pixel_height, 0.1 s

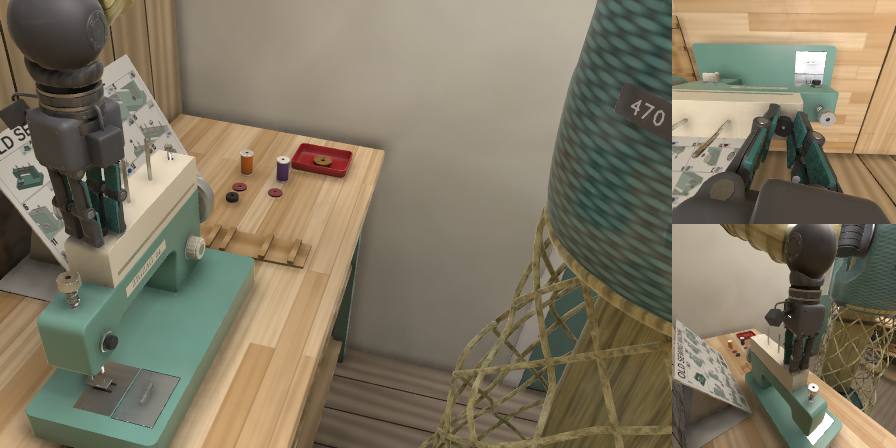R -251 424 571, 0 100 0, -47 0 -88, 22. Base. Camera 694, 5 58 81, 100 -9 0

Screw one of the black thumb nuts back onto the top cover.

R093220268500529500490 B500500500
